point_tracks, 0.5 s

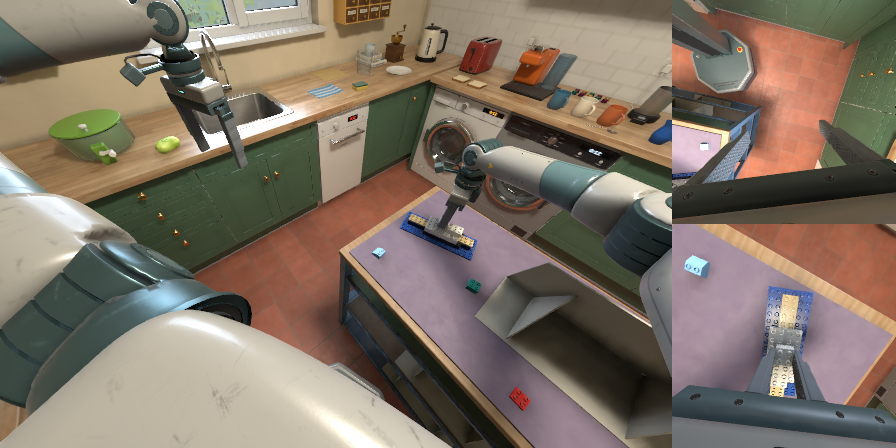R 370 -11 765, 0 63 77, 55 -65 53, 30. L -289 -178 567, 0 63 77, -86 -39 32, 128. Base. Camera 1532, 0 -63 -78
0: (458.2, 194.1, 0.672)
1: (441.1, 224.7, 0.752)
2: (445.5, 215.3, 0.778)
10: (198.6, 103.0, 0.474)
11: (201.5, 144.4, 0.591)
12: (242.3, 161.6, 0.543)
base: (0.000, 0.000, 0.000)

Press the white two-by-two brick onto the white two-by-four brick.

0: (458.0, 195.2, 0.674)
1: (442.3, 222.7, 0.761)
2: (444.0, 218.9, 0.772)
10: (198.6, 103.0, 0.474)
11: (201.4, 144.4, 0.591)
12: (242.3, 161.6, 0.543)
